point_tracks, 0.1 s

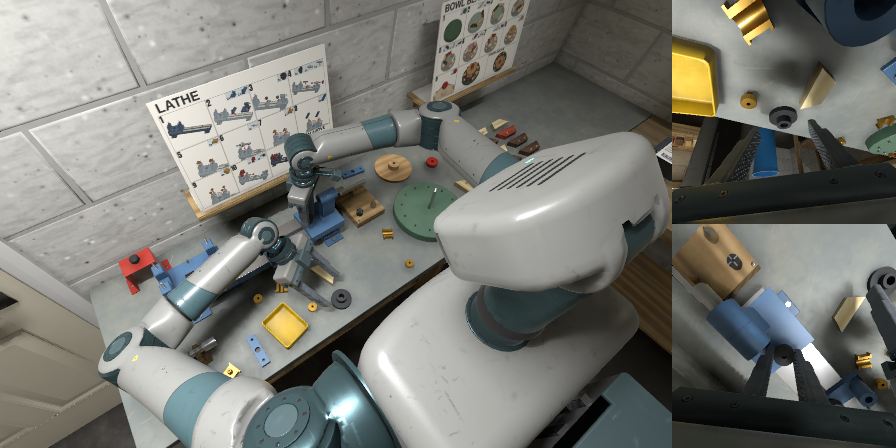R -84 -18 1028, -1 58 81, -26 78 -56, 32. L -18 172 939, 61 58 54, 26 -79 56, 80. Base. Camera 926, 1 -58 -82
0: (304.0, 190.2, 0.930)
1: (309.1, 210.1, 1.042)
2: (303.8, 223.7, 1.013)
10: (298.6, 263.6, 0.875)
11: (333.1, 270.7, 0.967)
12: (323.0, 303.6, 0.911)
base: (0.000, 0.000, 0.000)

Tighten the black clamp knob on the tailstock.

0: (304.2, 190.4, 0.930)
1: (309.0, 210.5, 1.041)
2: (303.8, 223.3, 1.014)
10: (298.6, 263.5, 0.875)
11: (333.1, 270.7, 0.967)
12: (323.0, 303.6, 0.911)
